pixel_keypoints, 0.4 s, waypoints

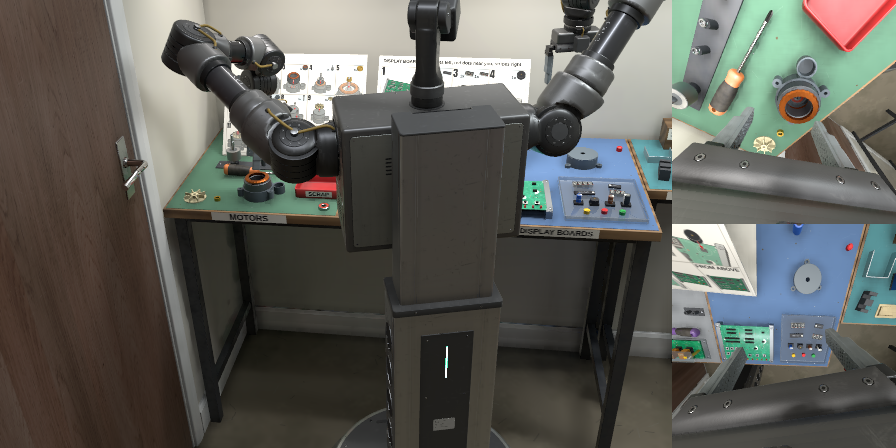R 590 -368 1887, 4 86 51, 99 -9 7, 110. L -218 -174 1988, -11 87 47, 26 49 -84, 81. Base. Camera 962, -4 -86 -51

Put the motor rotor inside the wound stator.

R738209500 L396303532411373538392356529 B500500500
